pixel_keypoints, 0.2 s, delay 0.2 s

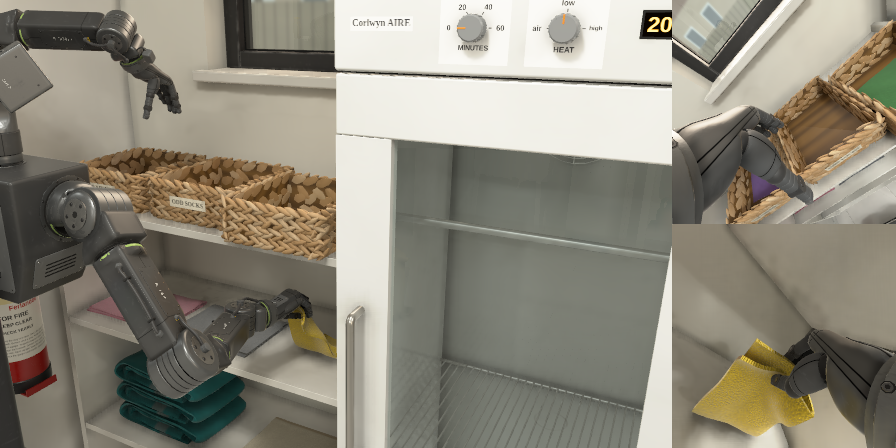R -85 215 1531, 49 51 71, 49 -83 26, 3, tips 15 32 104, 17 48 105, 3 47 105, -11 41 103, -23 43 92. L -396 -255 1440, 0 95 32, -48 28 -83, 81, tips 13 10 103, 18 -89 104, 3 -90 105, -11 -90 102, -24 -88 86. Camera 1685, -1 -95 -32

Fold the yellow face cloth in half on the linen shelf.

R430628501452672497455664497t500515494i500489496m500496498r500500500l500500500 L322251500311336500342328500
